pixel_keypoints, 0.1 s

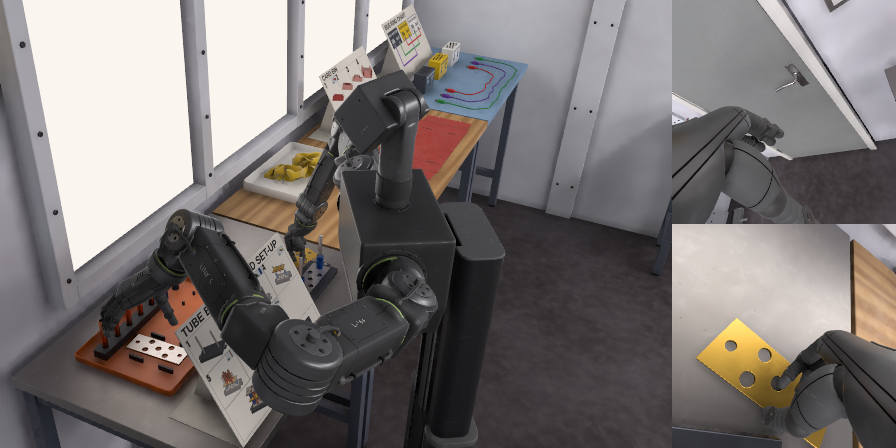R -112 101 2094, 16 93 32, -66 -14 73, 12, tips 13 21 104, 13 55 105, 6 36 62, -9 34 56, -18 33 50. L -319 161 1173, -4 85 53, 99 -3 12, 81, tips 13 10 103, 18 -89 104, 3 -90 105, -11 -90 102, -24 -88 86. Base. Camera 2071, 4 -85 -53

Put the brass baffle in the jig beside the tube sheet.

R458489508469546507461543510t500500500i499508501m500501500r500500500l500500500 L299555500 B500500500
